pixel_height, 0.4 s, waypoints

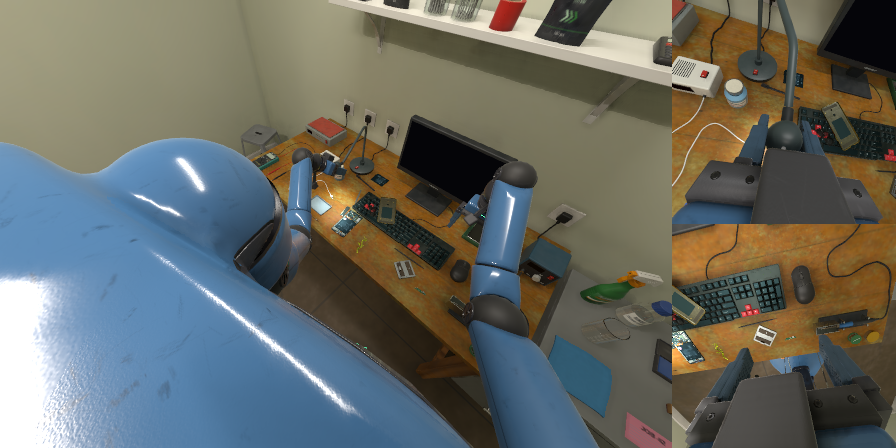R 405 576 380, 0 100 0, 70 0 -71, 94. L 14 651 755, 59 64 49, 70 -10 -71, 42. Camera 851, 0 81 58, 100 0 0

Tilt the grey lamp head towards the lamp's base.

R467232275 L337168201522500521496
